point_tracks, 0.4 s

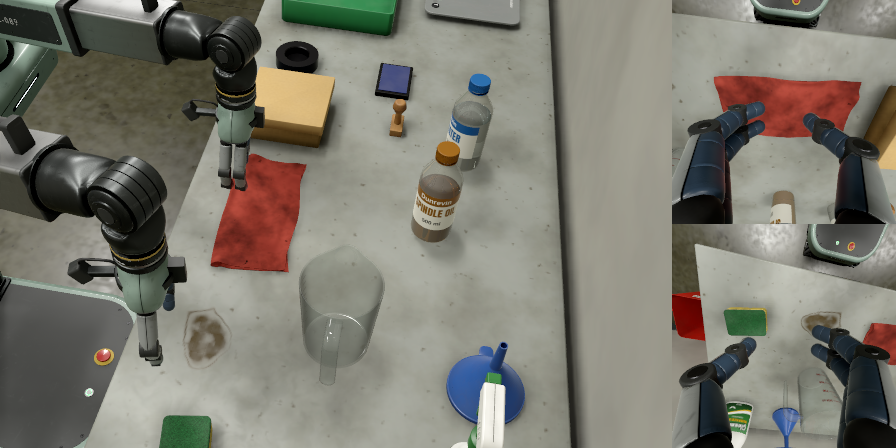R -223 129 947, -6 65 76, -9 -76 64, 61, tips 0 -40 146, 12 38 147, -12 39 147. L -159 -90 1249, -6 67 74, 11 -74 67, 42, tips 0 30 146, 12 -29 146, -12 -29 146. Camera 991, 6 -66 -75
0: (143.2, 268.4, 0.856)
1: (154.1, 355.0, 0.921)
2: (158.2, 299.7, 0.973)
3: (0.000, -0.040, 0.146)
4: (0.012, 0.038, 0.147)
5: (-0.012, 0.039, 0.147)
10: (236.0, 111.8, 1.160)
11: (242.1, 155.7, 1.269)
12: (234.7, 181.6, 1.228)
13: (0.000, 0.030, 0.146)
14: (0.012, -0.029, 0.146)
15: (-0.012, -0.029, 0.146)

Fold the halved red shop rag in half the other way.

0: (143.3, 268.6, 0.856)
1: (154.1, 355.2, 0.921)
2: (158.3, 299.8, 0.974)
4: (0.012, 0.039, 0.147)
10: (231.7, 146.4, 1.212)
11: (237.8, 185.8, 1.322)
12: (231.1, 211.7, 1.280)
14: (0.012, -0.029, 0.147)
15: (-0.012, -0.029, 0.147)
